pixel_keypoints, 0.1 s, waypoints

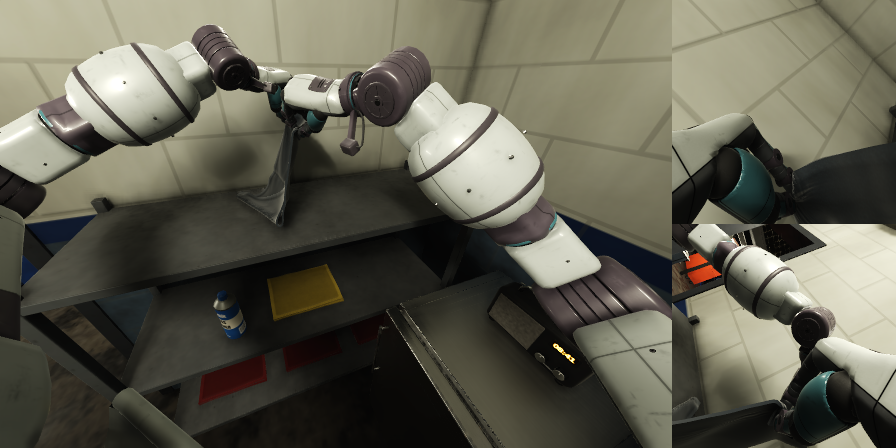R -81 -218 515, -27 14 95, -80 -58 -15, 0, tips 21 53 153, 24 74 155, 9 56 79. L -153 -338 691, 5 38 92, -40 85 -33, 0, tips 21 -46 153, 34 -63 155, 9 -56 78. Head 25 33. Camera 1562, 0 -84 -54

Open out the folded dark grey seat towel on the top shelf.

R449233382452316411442303409t504527488i505471488m500500500 L421228421433302432437296434t502484495i493514494m500500501 E499500
